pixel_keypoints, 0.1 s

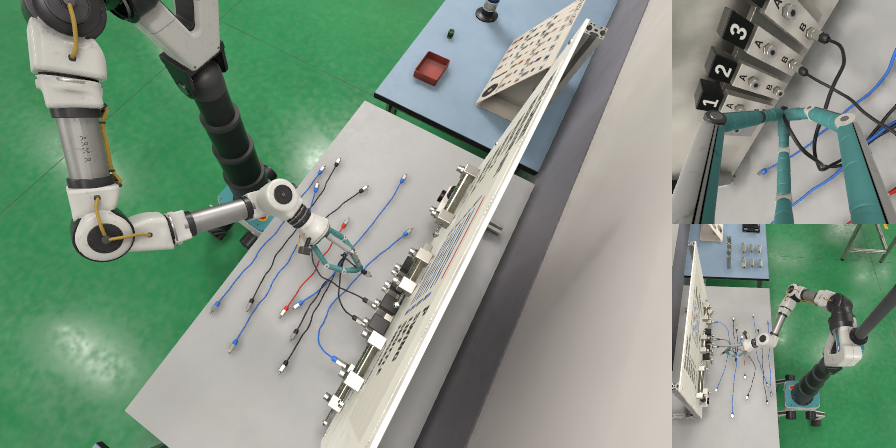R 60 117 945, 69 62 36, -50 5 87, 0, tips 0 -7 197, 4 3 198, -3 2 197. Base. Camera 1038, 2 -39 -92

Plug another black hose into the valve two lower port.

R489517477524558469517558486t500515494i480488490m519490491 B500500500
